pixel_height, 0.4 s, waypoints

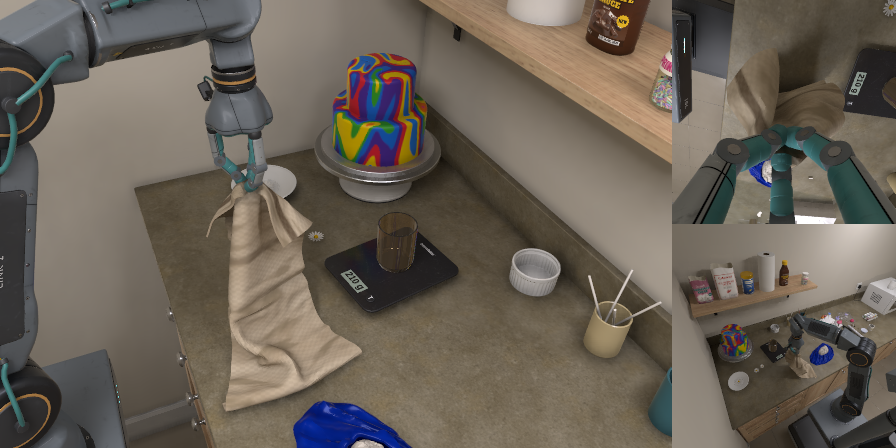R -131 542 785, 3 100 -7, 98 -2 17, 0, tips 0 -4 148, 3 6 149, -11 4 147. Camera 844, 1 62 78, 100 -1 0

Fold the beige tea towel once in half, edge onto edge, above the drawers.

R233183236491517494540t500529480i467477467m533484474
